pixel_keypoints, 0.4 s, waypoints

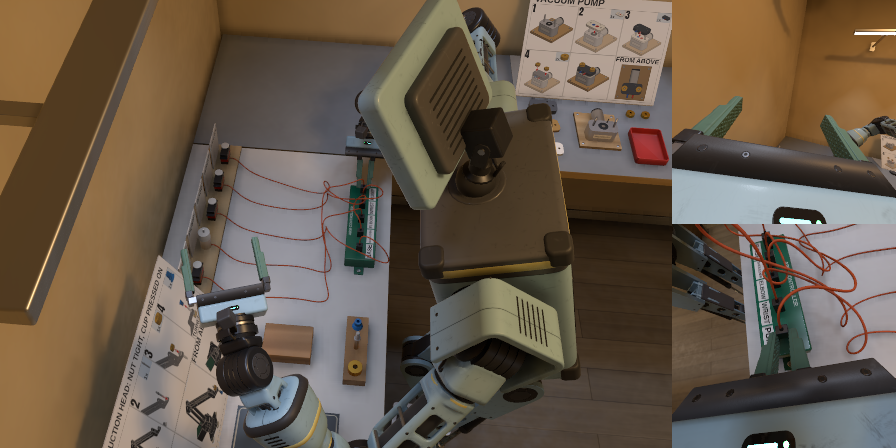R 73 -105 1854, -8 99 14, -100 -9 2, 15. L -197 46 1211, -23 -93 27, 95 -17 25, 110. Base. Camera 1462, 3 -61 -79

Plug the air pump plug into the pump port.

R531375505530444505523443505 L398640500422529500347549500 B500500500
